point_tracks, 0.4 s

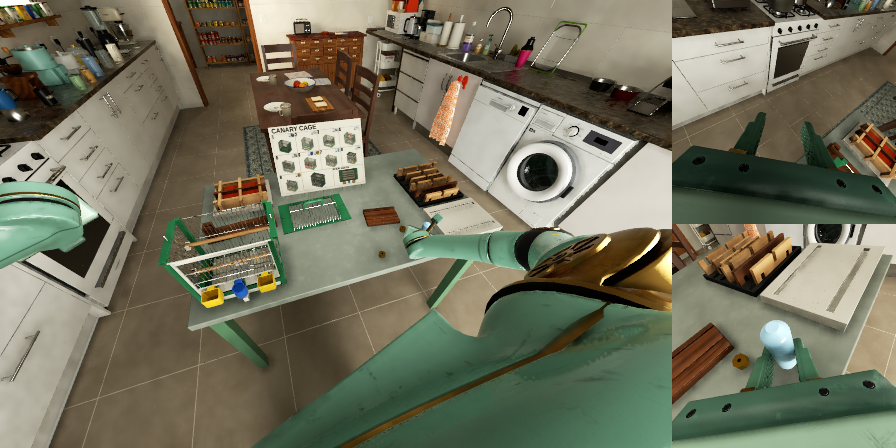R 331 34 846, 42 -14 90, 86 37 -35, 27. L -533 14 425, -73 10 68, 46 -66 60, 50. Base. Head -33 47. Camera 696, 0 -68 -74
0: (420.0, 238.3, 0.738)
1: (416.4, 229.6, 0.854)
2: (428.9, 234.4, 0.838)
10: (44.6, 223.9, 0.344)
11: (75.1, 218.4, 0.446)
12: (30.7, 243.4, 0.404)
base: (0.000, 0.000, 0.000)
head: (-0.568, 0.827)

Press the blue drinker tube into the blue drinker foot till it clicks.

0: (422.1, 233.8, 0.722)
1: (419.5, 226.0, 0.836)
2: (429.6, 229.9, 0.823)
10: (44.4, 223.9, 0.344)
11: (75.0, 218.5, 0.446)
12: (30.6, 243.5, 0.404)
